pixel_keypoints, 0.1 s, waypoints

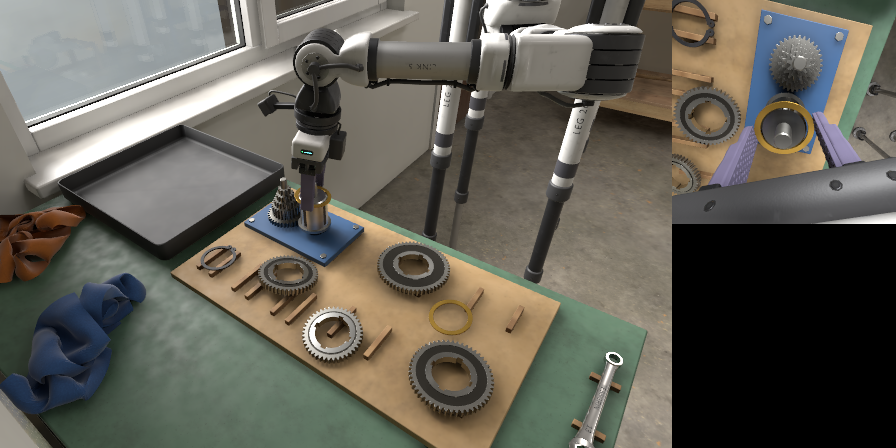R -39 -55 774, -8 77 63, 21 -61 77, 61. Camera 545, -3 -78 -62

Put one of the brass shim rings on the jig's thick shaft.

R479355502470468509480436495
